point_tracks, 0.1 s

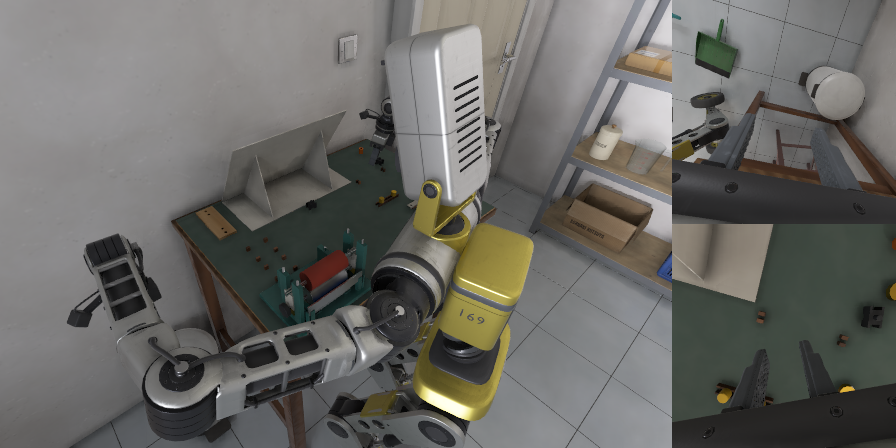R 134 -230 1353, -21 70 69, 35 -60 72, 33. L -375 210 765, -3 76 65, -67 -49 55, 60. Base. Camera 805, 2 -76 -65
0: (383.2, 128.2, 1.270)
1: (370.9, 161.4, 1.333)
2: (375.0, 154.1, 1.372)
10: (127.0, 289.8, 0.687)
11: (138.7, 316.0, 0.787)
12: (155.1, 342.1, 0.743)
base: (0.000, 0.000, 0.000)

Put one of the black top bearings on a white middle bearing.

0: (386.3, 125.3, 1.319)
1: (373.0, 156.5, 1.387)
2: (378.5, 149.9, 1.423)
10: (127.0, 289.7, 0.687)
11: (138.7, 316.0, 0.787)
12: (155.1, 342.0, 0.743)
